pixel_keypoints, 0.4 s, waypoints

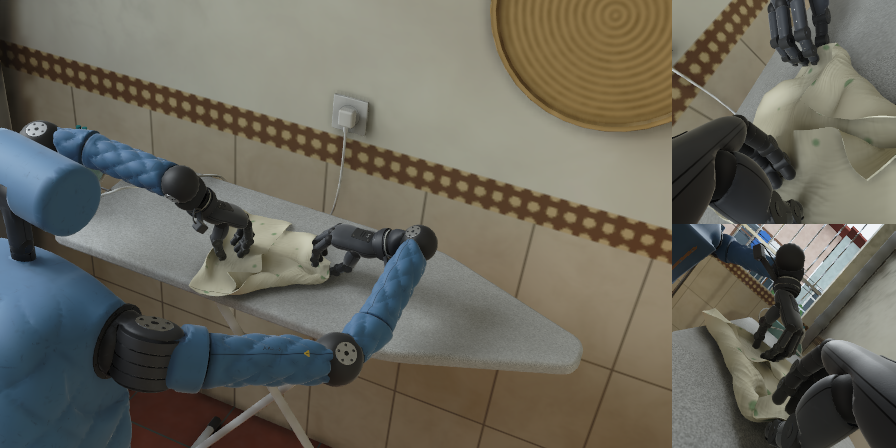R -23 85 1688, -50 55 66, -76 -66 -2, 16, tips 17 30 124, 25 63 124, 6 63 124, -14 63 121. L -220 59 1721, -10 78 62, -86 24 -45, 21, tips 17 -27 124, 25 -64 124, 6 -66 124, -14 -66 121. Camera 1930, 7 -82 -56

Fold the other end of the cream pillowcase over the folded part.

R524511496501569496484547496t500495500i500504500m500505500r500505500 L397476502387546502402539501t500499500i500499500m500500500r500500500
